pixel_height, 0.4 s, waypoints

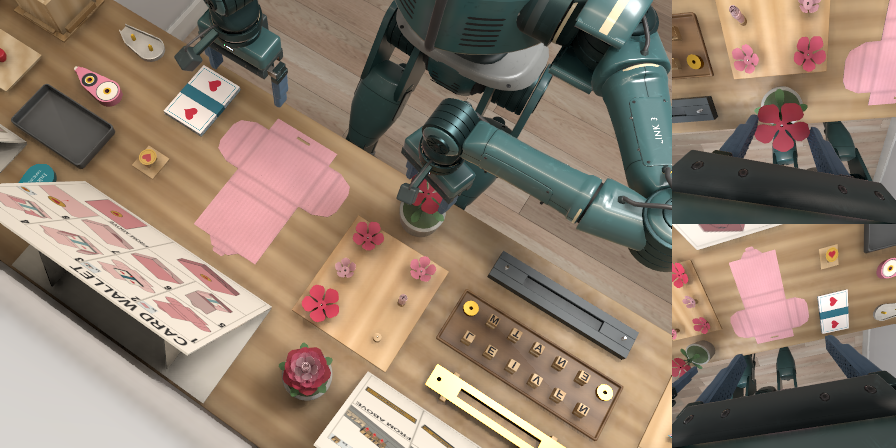R -121 869 565, 0 100 0, -83 0 56, 110. L 167 997 440, 0 100 0, -62 0 78, 69. Base. Camera 1120, 1 94 35, 100 -2 0

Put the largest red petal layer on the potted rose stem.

L427190118500500500499 B500500500
